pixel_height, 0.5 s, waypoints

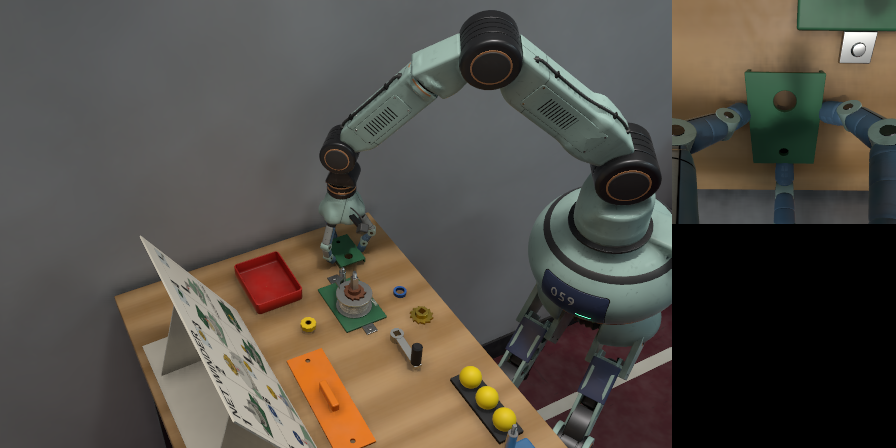R 10 1098 1211, 1 100 0, -100 1 5, 63, tips 0 -40 147, 36 20 147, -33 20 147. Base. Camera 1118, 0 65 76, 100 0 0

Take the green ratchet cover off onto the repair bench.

R341246015500500500509t500494500i505503500m494503500
